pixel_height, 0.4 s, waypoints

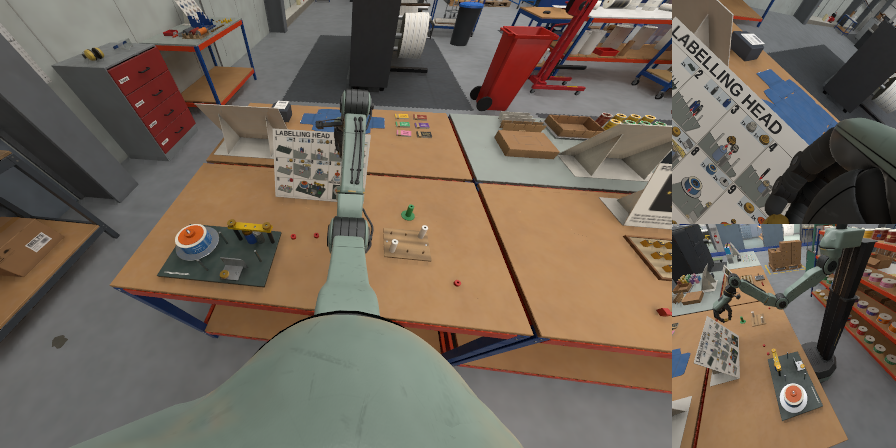R 21 491 735, 0 100 5, -8 -5 100, 21, tips 20 35 149, 31 75 150, 8 76 149, -13 52 67. Base. Head 7 52. Camera 769, 0 79 62, 100 0 0

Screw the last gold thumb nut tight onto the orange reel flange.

R303165253499481501485t501513497i499493498m500494498r500500500 B500500500
